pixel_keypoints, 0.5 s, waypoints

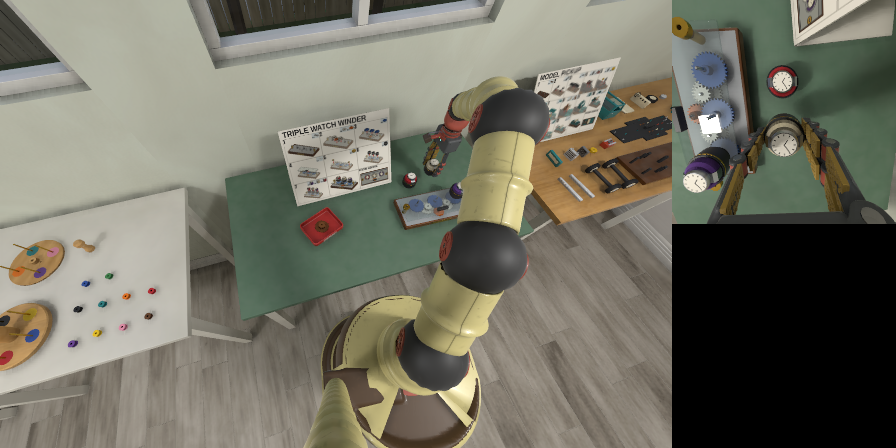R 393 -234 1018, 0 46 89, -24 -86 45, 57. Base. Camera 887, 0 -47 -88

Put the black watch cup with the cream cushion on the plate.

R613389445604433453597413449 B500500500
